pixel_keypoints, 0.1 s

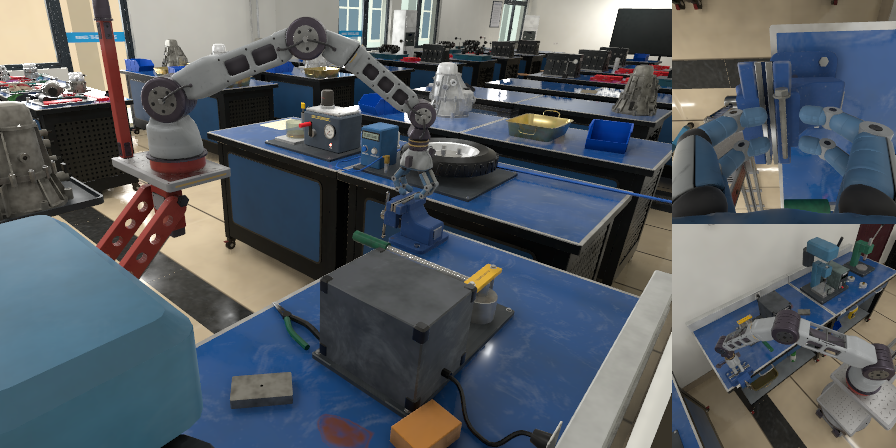R 239 -87 1415, -2 91 42, 74 29 -61, 31, tips 18 -24 130, 18 23 131, -18 23 131, -18 -23 131. Camera 1456, 2 -91 -41

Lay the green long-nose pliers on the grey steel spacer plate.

R577388480565442483583449479t500495501i500505500m500505500r500495500
